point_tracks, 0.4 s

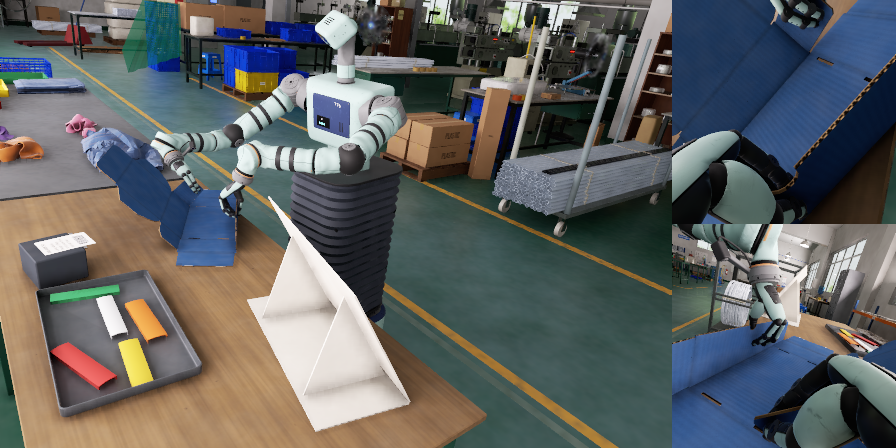R -467 -118 1652, 48 81 33, 27 22 -94, 0, tips 12 32 103, 16 41 103, 4 45 105. L -316 -32 1532, 16 89 43, 98 -20 7, 0, tips 13 -30 104, 17 -39 103, 3 -40 104. Base. Camera 1462, 10 -91 -40
0: (175.7, 157.5, 1.613)
1: (196.5, 187.6, 1.662)
2: (196.6, 188.5, 1.643)
3: (0.012, 0.032, 0.103)
4: (0.016, 0.041, 0.103)
5: (0.004, 0.045, 0.105)
10: (224.3, 177.0, 1.481)
11: (237.1, 212.0, 1.533)
12: (230.8, 213.3, 1.532)
13: (0.013, -0.030, 0.104)
14: (0.017, -0.039, 0.103)
15: (0.003, -0.040, 0.104)
base: (0.000, 0.000, 0.000)

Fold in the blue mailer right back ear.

0: (183.3, 157.5, 1.610)
1: (199.9, 189.8, 1.656)
2: (199.4, 190.9, 1.637)
3: (0.016, 0.055, 0.093)
4: (0.017, 0.030, 0.097)
5: (0.004, 0.034, 0.100)
10: (224.4, 179.5, 1.483)
11: (237.5, 214.2, 1.536)
12: (231.2, 215.6, 1.534)
13: (0.018, -0.065, 0.082)
14: (0.015, -0.020, 0.090)
15: (0.005, -0.030, 0.098)
